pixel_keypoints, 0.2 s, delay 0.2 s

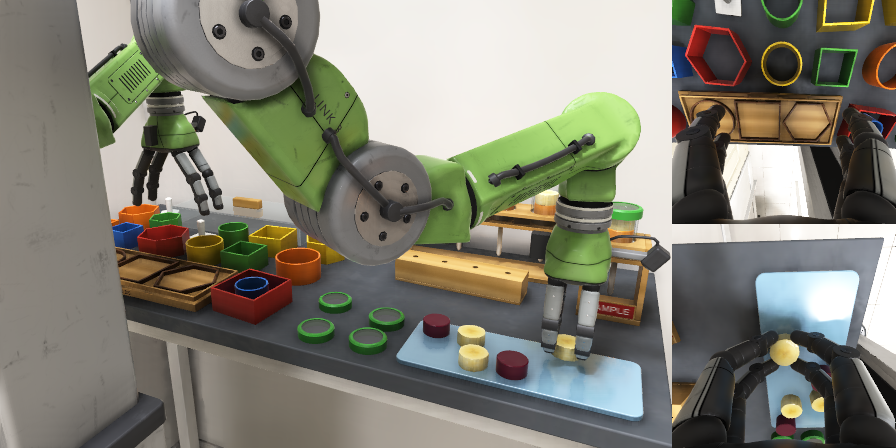R 285 143 669, 2 95 31, -45 29 -85, 12, tips 19 -13 147, 18 15 146, -18 15 146, -18 -14 146. L -276 -41 942, 2 95 31, 90 12 -43, 126, tips 18 74 147, 18 -74 147, -18 -74 147, -18 74 147. Base. Camera 387, -2 -95 -31

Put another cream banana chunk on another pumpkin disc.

R740455504728589496727599511t500504498i500495498m500494498r500504498 B500500500
